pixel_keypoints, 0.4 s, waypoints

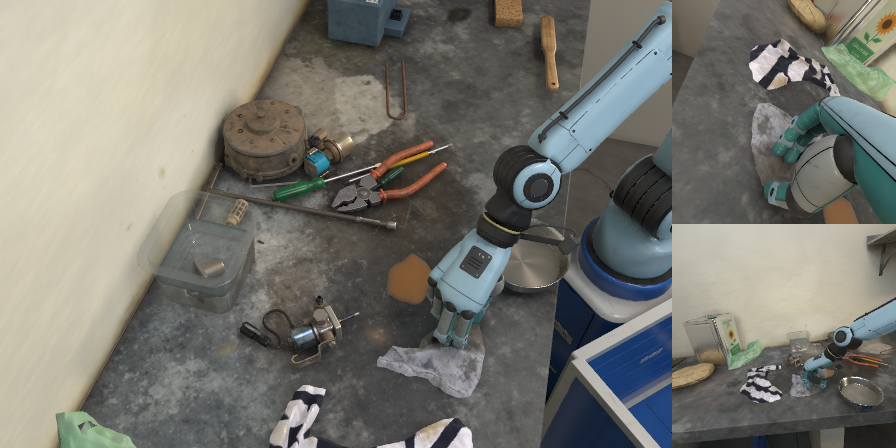R 204 161 1113, 0 64 77, -66 58 -48, 32, tips 18 31 148, 28 80 150, 7 81 149, -12 48 79, -25 47 71. Camera 1826, -1 -64 -77

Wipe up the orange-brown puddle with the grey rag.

R639586502634641498621663505t500507500i500490500m500491500r500500500l500500500
